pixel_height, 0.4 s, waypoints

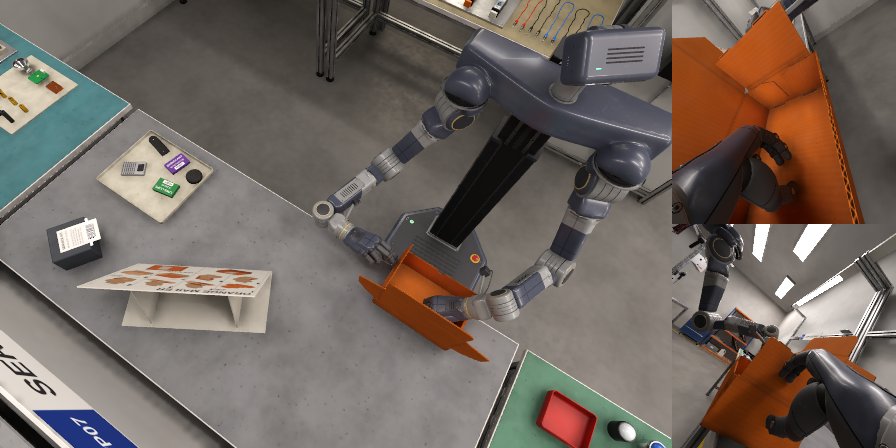R 209 1083 399, 63 59 -51, 46 -81 -37, 55, tips 15 12 124, 23 82 125, 6 82 125, -10 40 66, -21 39 60. L 367 1165 269, -3 100 -1, 99 3 -16, 30, tips 15 -24 124, 24 -69 125, 6 -69 125, -10 -40 66, -22 -40 59. Base. Camera 1183, 5 90 43, 100 -5 0

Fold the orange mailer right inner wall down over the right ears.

R395269087514496518501t500500500i501500500m501500500r500500500l501500500 L433310007501500501504t500505501m500500500r500500500l500500500 B500500500
